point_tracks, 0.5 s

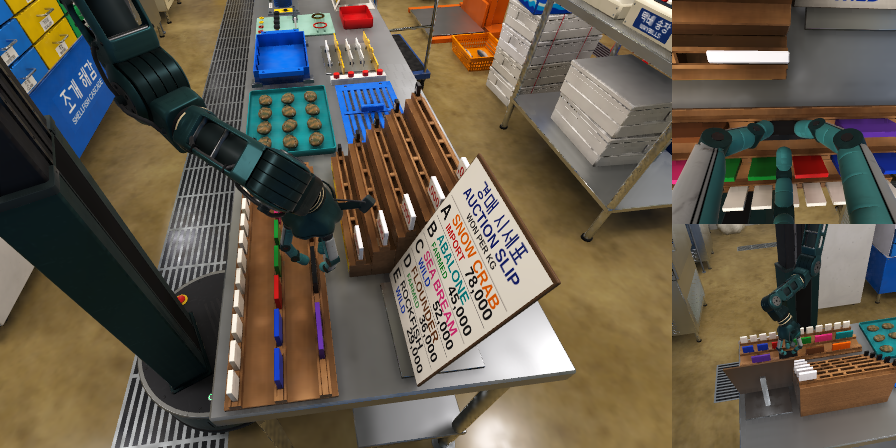R -35 60 662, 3 70 71, -40 66 -63, 28, tips 0 -22 152, 19 11 153, -19 11 153. Base. Camera 1411, -3 -66 -75
0: (310.6, 208.3, 0.577)
1: (321.3, 246.5, 0.678)
2: (310.1, 265.3, 0.647)
3: (0.000, -0.022, 0.152)
4: (0.019, 0.011, 0.153)
5: (-0.019, 0.011, 0.153)
base: (0.000, 0.000, 0.000)

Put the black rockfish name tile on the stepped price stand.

0: (310.6, 216.8, 0.592)
1: (319.6, 255.6, 0.688)
2: (311.9, 268.8, 0.667)
3: (0.000, -0.015, 0.153)
4: (0.012, 0.007, 0.153)
5: (-0.012, 0.007, 0.153)
